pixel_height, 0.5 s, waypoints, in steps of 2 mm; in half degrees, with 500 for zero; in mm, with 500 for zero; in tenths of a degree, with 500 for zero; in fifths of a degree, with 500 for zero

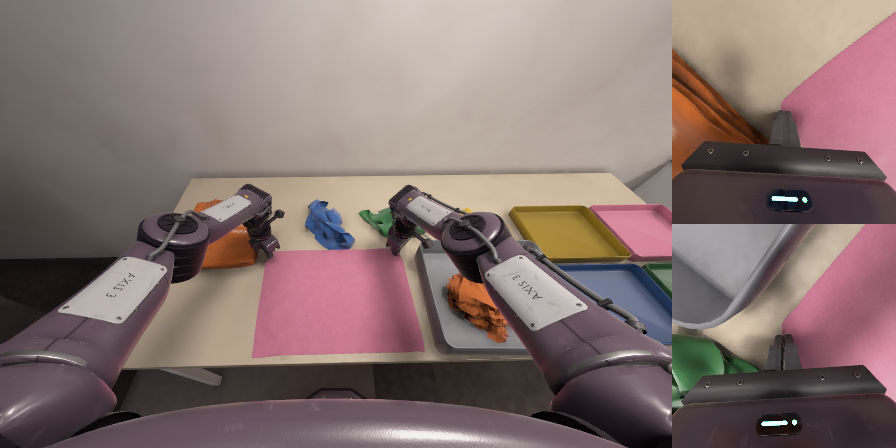R 220 741 483, 0 100 0, -68 0 -73, 3. L -241 741 471, 0 100 -1, 74 0 -68, 0. Base. Head 0 50. Camera 755, 0 77 64, 100 0 0

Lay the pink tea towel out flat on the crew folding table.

R395251006500500500503 L267251016500500500534 B500500500
